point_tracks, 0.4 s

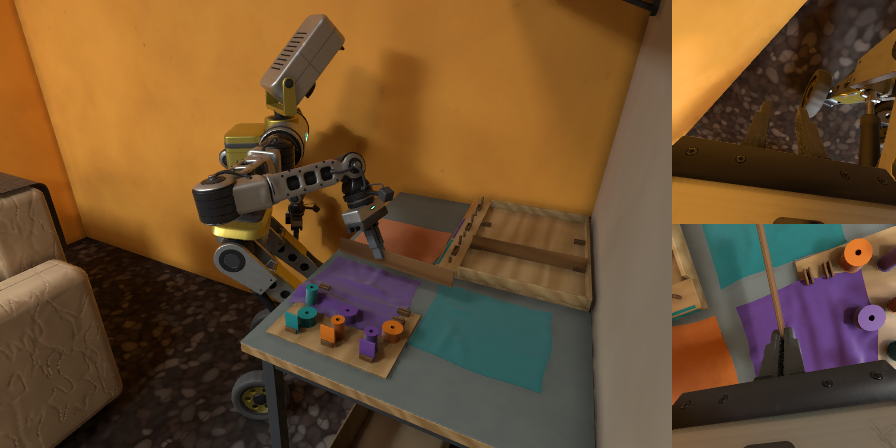R 101 66 947, 35 92 18, -55 36 -75, 3. L -170 56 1746, -7 83 56, 12 56 -82, 30. Base. Camera 1321, -1 -90 -44
0: (360.9, 203.2, 0.926)
1: (381.1, 249.4, 0.956)
2: (376.3, 253.6, 0.939)
10: (295.5, 212.5, 1.679)
11: (295.1, 239.8, 1.725)
12: (294.6, 232.8, 1.766)
base: (0.000, 0.000, 0.000)

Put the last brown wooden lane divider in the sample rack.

0: (392.2, 190.8, 0.975)
1: (409.9, 236.0, 1.000)
2: (405.7, 239.1, 0.986)
10: (295.4, 212.4, 1.679)
11: (295.0, 239.7, 1.725)
12: (294.6, 232.7, 1.766)
